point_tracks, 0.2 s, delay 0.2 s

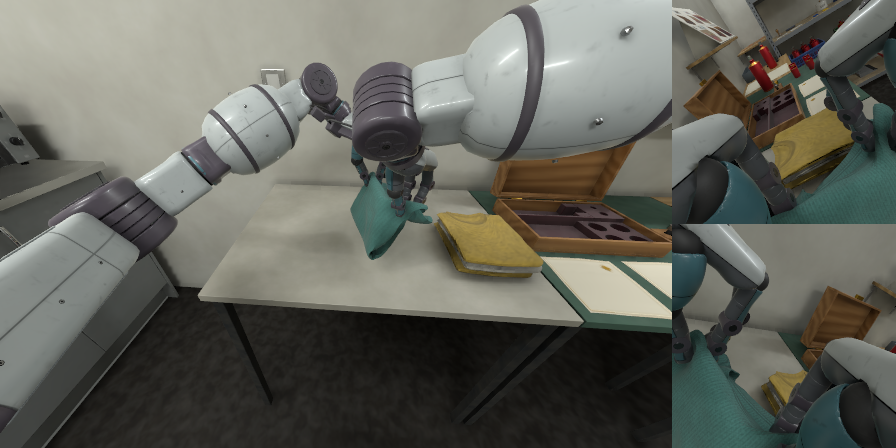R 149 -42 489, 8 72 69, 74 -51 44, 8, tips 20 44 153, 29 68 156, 6 75 153. L 107 -122 592, 18 83 53, -98 17 7, 6, tips 21 -35 153, 31 -60 154, 6 -64 154. Base. Head 3 35. Camera 443, 0 -82 -57
0: (412.0, 152.6, 0.406)
1: (399.5, 207.0, 0.483)
2: (407.2, 201.0, 0.495)
3: (0.020, 0.044, 0.153)
4: (0.029, 0.068, 0.156)
5: (0.006, 0.075, 0.153)
10: (371.5, 129.1, 0.528)
11: (370.7, 177.7, 0.593)
12: (380.6, 175.9, 0.591)
13: (0.021, -0.035, 0.153)
14: (0.031, -0.060, 0.154)
15: (0.006, -0.064, 0.154)
base: (0.000, 0.000, 0.000)
head: (0.052, 0.612)

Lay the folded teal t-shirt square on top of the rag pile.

0: (430.3, 147.7, 0.397)
1: (414.9, 203.0, 0.476)
2: (419.0, 198.3, 0.487)
3: (0.025, 0.077, 0.139)
4: (0.029, 0.040, 0.144)
5: (0.006, 0.070, 0.151)
10: (376.4, 125.9, 0.513)
11: (376.6, 175.8, 0.578)
12: (384.0, 173.9, 0.579)
13: (0.025, -0.069, 0.141)
14: (0.028, -0.040, 0.145)
15: (0.007, -0.054, 0.149)
